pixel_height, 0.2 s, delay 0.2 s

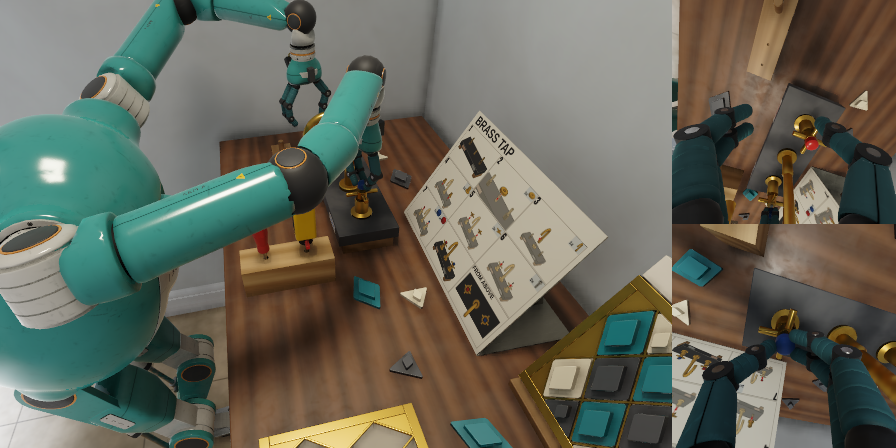R 49 539 771, 0 100 0, -53 0 85, 13, tips 0 -17 145, 12 14 147, -12 14 147. L -84 502 1019, 0 100 0, 85 0 53, 69, tips 0 43 146, 12 -42 147, -12 -42 147. Base. Camera 692, -1 65 76, 100 2 0

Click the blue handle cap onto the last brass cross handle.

R362182147500500500487t500510496i500490496m500491497 L306114190500500500501t500500500 B500500500
